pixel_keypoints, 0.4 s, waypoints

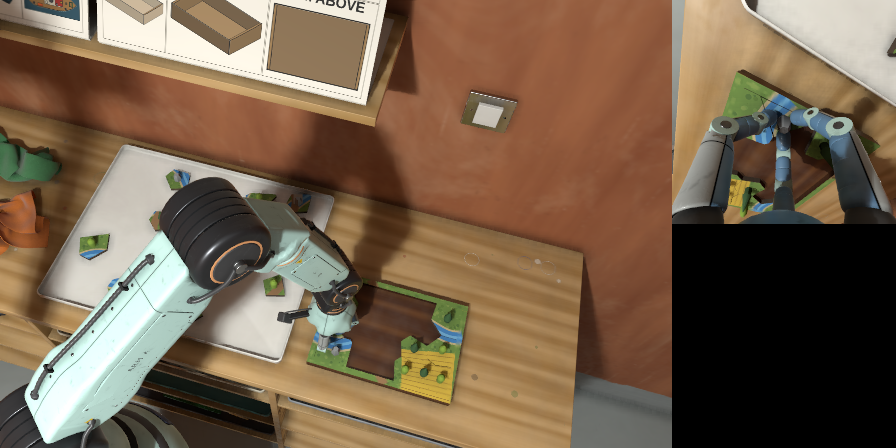R -13 218 1231, -4 52 85, 30 -81 51, 19, tips 0 -18 146, 15 9 146, -15 8 146. Base. Camera 1200, 4 -52 -85

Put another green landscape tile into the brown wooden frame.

R495622498488677494496638502t500490501i508505500m492506501 B500500500
